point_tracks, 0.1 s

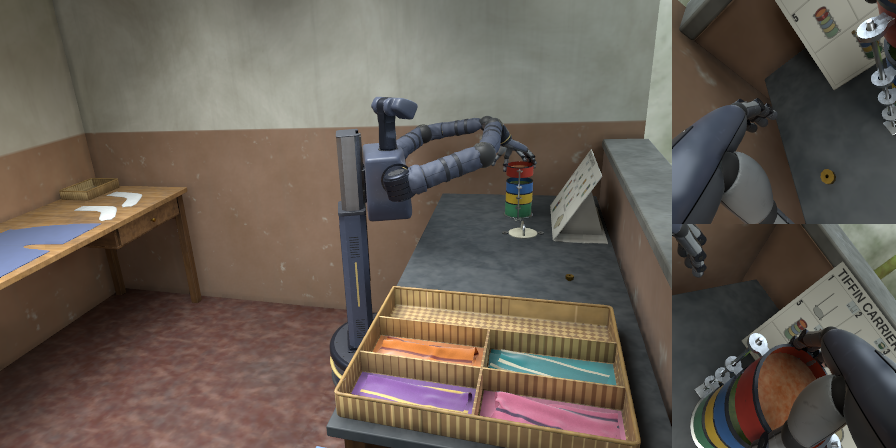R 787 -247 2327, 14 93 33, 99 -16 4, 96, tips 15 -9 123, 21 106 123, 4 109 126, -13 106 122, -29 106 101. L 815 -277 2524, 8 94 34, -96 -2 27, 96, tips 15 25 116, 21 -119 116, 4 -120 117, -13 -120 114, -28 -114 95. Base. Camera 1630, -8 -94 -34
0: (515.8, 138.9, 2.287)
1: (503.5, 168.2, 2.324)
2: (529.6, 164.1, 2.329)
3: (0.015, -0.009, 0.123)
4: (0.021, 0.106, 0.123)
5: (0.004, 0.109, 0.126)
6: (-0.013, 0.106, 0.122)
7: (-0.029, 0.106, 0.101)
10: (509.1, 138.8, 2.483)
11: (495.4, 164.2, 2.540)
12: (521.2, 164.0, 2.508)
13: (0.015, 0.025, 0.116)
14: (0.021, -0.119, 0.116)
15: (0.004, -0.120, 0.117)
16: (-0.013, -0.120, 0.114)
17: (-0.028, -0.114, 0.095)
base: (0.000, 0.000, 0.000)

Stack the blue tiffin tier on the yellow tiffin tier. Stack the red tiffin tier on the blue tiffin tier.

0: (515.8, 139.1, 2.288)
1: (504.6, 168.3, 2.325)
2: (528.5, 164.5, 2.329)
3: (0.012, 0.012, 0.125)
4: (0.020, 0.093, 0.126)
5: (0.004, 0.093, 0.127)
6: (-0.011, 0.093, 0.124)
10: (509.0, 138.8, 2.483)
11: (495.3, 164.2, 2.540)
12: (521.2, 163.9, 2.508)
14: (0.021, -0.118, 0.116)
17: (-0.028, -0.117, 0.093)
